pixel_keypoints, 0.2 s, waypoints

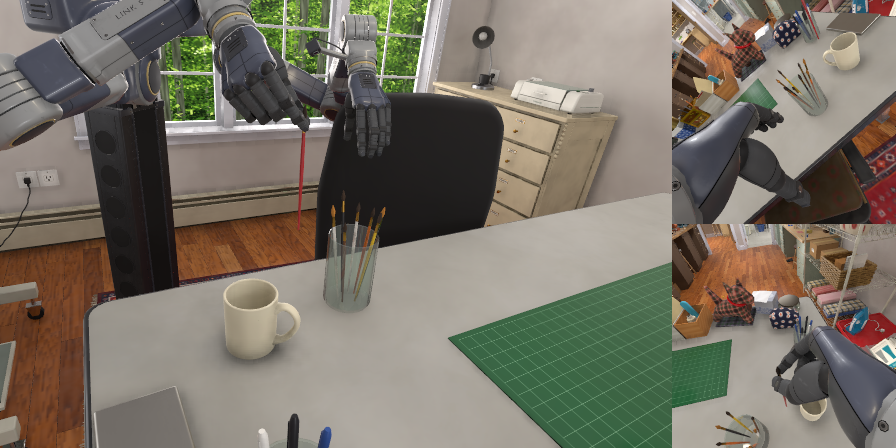R -46 -137 566, 58 72 38, -1 47 -88, 0, tips 16 37 124, 17 56 125, 6 44 70, -10 41 62, -21 39 57. L 41 -169 888, -11 90 42, -27 -43 86, 96, tips 15 12 123, 21 -106 124, 4 -106 125, -13 -107 122, -28 -104 102. Camera 478, 9 -89 -45

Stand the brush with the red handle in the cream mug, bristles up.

R382262526443377505438383504t500501500i500499500m500500500r500500500l500500500 L527287501511367501528389501
